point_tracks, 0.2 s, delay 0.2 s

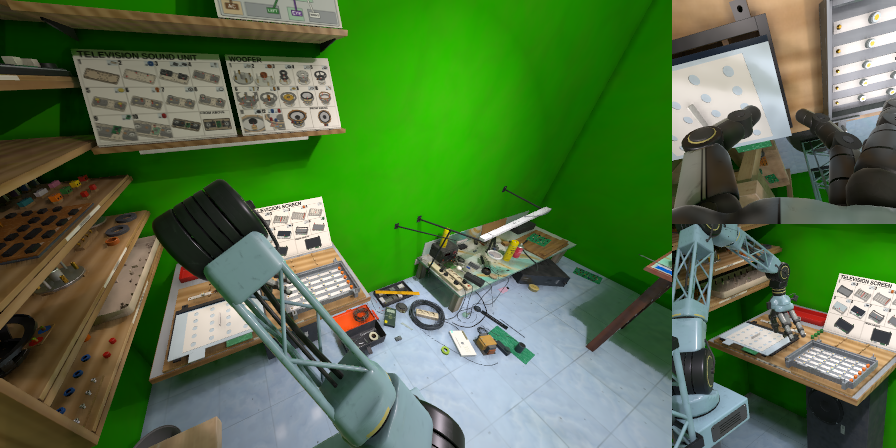R -313 283 912, 7 86 51, 99 -13 8, 47, tips 0 -44 176, 30 125 157, 0 26 178, -30 124 157. Base. Camera 838, 0 -84 -54
0: (250.4, 270.4, 0.851)
1: (249.8, 293.7, 0.909)
2: (266.6, 291.1, 0.915)
3: (0.000, -0.044, 0.176)
4: (0.030, 0.125, 0.157)
5: (0.000, 0.026, 0.178)
6: (-0.030, 0.124, 0.157)
base: (0.000, 0.000, 0.000)

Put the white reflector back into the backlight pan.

0: (223.7, 277.5, 0.819)
1: (226.0, 301.0, 0.876)
2: (237.0, 298.5, 0.886)
3: (0.000, -0.026, 0.176)
5: (0.000, 0.016, 0.178)
6: (-0.030, 0.124, 0.158)
